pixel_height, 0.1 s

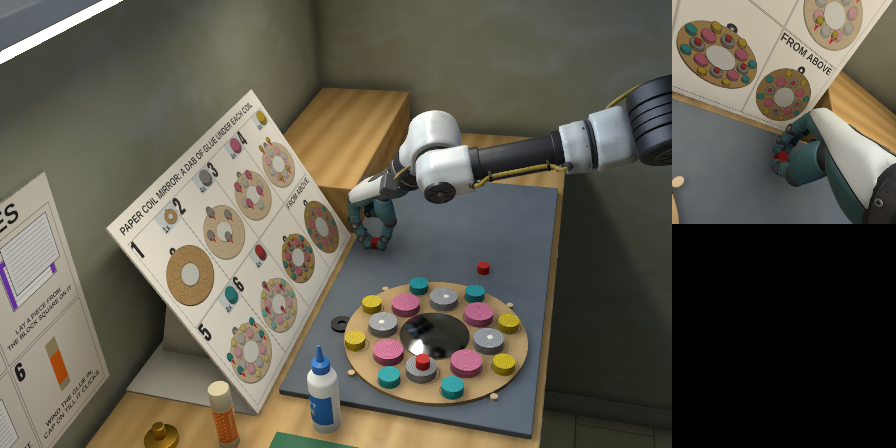R 15 659 1001, 0 100 0, -83 0 55, 9, tips 15 31 124, 24 52 124, 7 59 125, -10 40 62, -21 39 56. Base. Camera 684, -4 53 85, 100 7 0

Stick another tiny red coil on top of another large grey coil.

R373239026500500500491t500507498i500498500m499494498r500500497l500500498 B500500500
